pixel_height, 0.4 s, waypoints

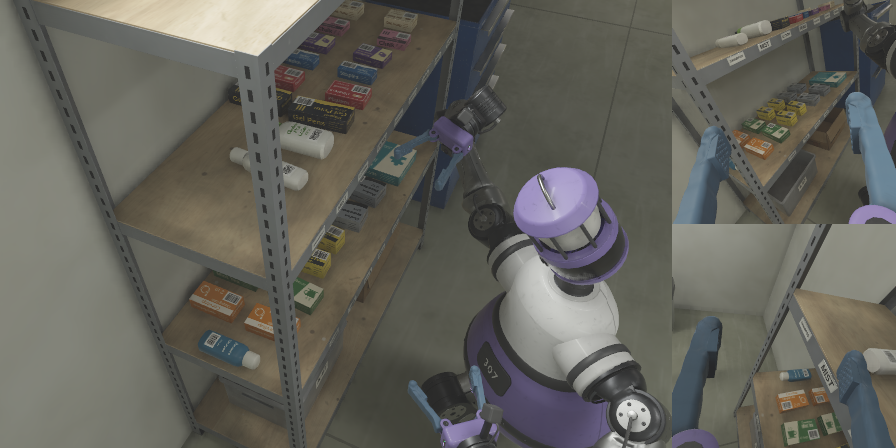R 174 788 914, -72 29 -63, -68 -12 72, 100. L 191 922 497, -25 7 97, 97 1 25, 100. Camera 1404, 0 72 69, 100 0 0

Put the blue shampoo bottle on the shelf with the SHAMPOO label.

R418168613 L443382480
